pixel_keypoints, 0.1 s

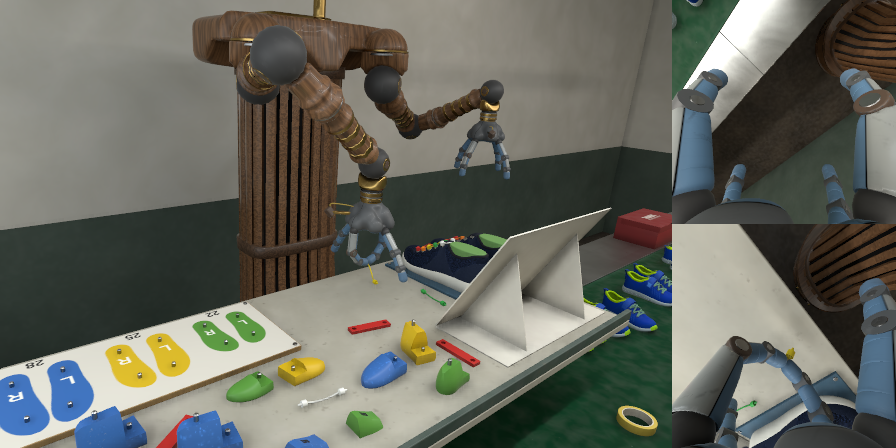R 84 110 1342, -5 95 31, 73 -17 66, 0, tips 0 -8 163, 130 0 170, 0 9 164, -130 0 169. L 544 -205 1824, -5 95 31, -79 15 -60, 195, tips 0 110 179, 110 0 179, 0 -110 179, -110 0 179. Base. Camera 557, 4 -95 -31

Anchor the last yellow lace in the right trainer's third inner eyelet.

R532496500526560498533557502t500504497i501500499m500496497r500500499 L647369500625421500659414500 B500500500
